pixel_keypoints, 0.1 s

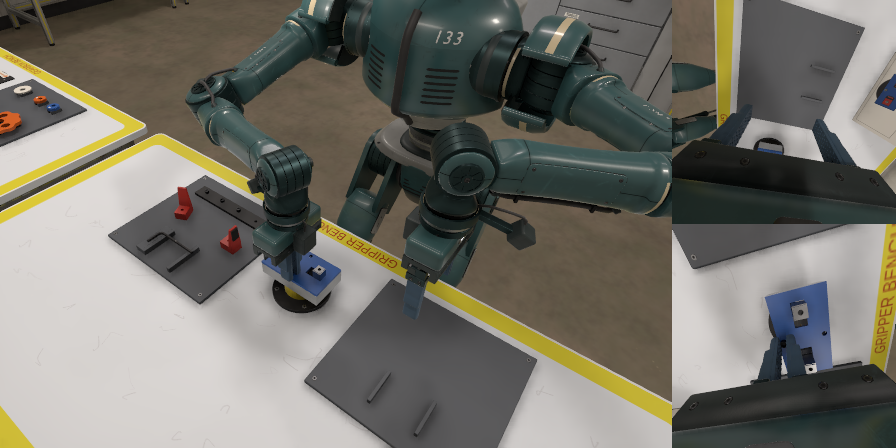R -77 78 763, -3 73 69, 60 -54 59, 9. L 127 85 613, -3 73 68, -59 54 -60, 85. Base. Camera 1459, 3 -73 -68

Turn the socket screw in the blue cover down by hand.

R451490500447577497460557503 L608495500
